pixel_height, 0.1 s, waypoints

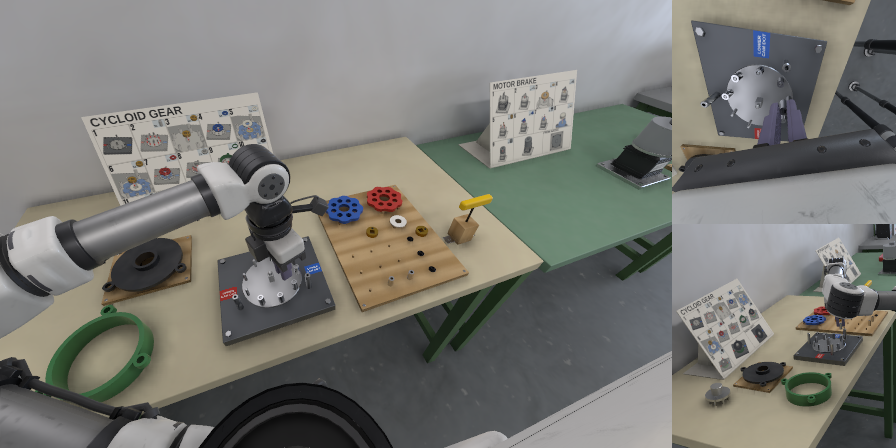R -102 438 303, 1 100 0, 64 -1 -76, 10. Base. Camera 535, 0 72 70, 100 0 0

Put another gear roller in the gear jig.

R248276086500501501490 B500499500
